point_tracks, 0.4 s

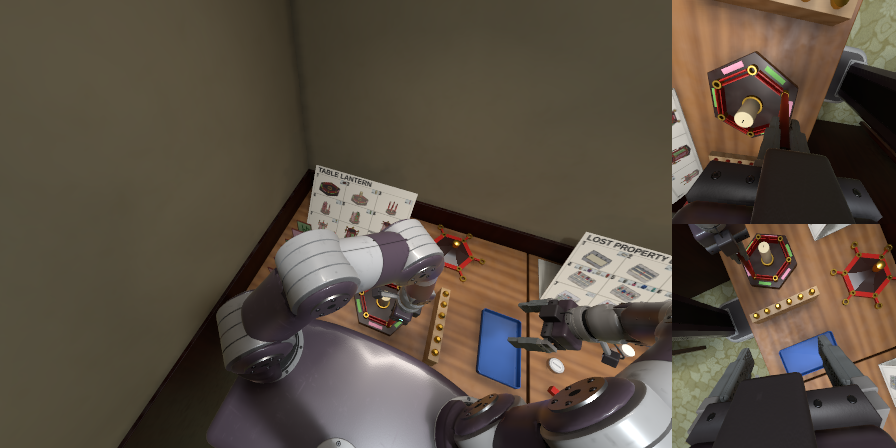R 460 249 665, -33 34 88, 57 -67 47, 92. L 188 286 851, -8 55 83, -39 75 -54, 15. Base. Camera 1818, 0 -58 -81
0: (574.5, 323.0, 0.559)
1: (514.5, 343.4, 0.638)
2: (525.8, 305.1, 0.691)
10: (405.6, 301.2, 0.752)
11: (392.7, 318.1, 0.842)
12: (395.8, 307.9, 0.861)
base: (0.000, 0.000, 0.000)

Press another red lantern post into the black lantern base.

0: (574.6, 322.4, 0.560)
1: (514.7, 342.9, 0.639)
2: (525.9, 304.6, 0.693)
10: (405.4, 301.7, 0.757)
11: (392.0, 320.4, 0.844)
12: (396.2, 306.5, 0.870)
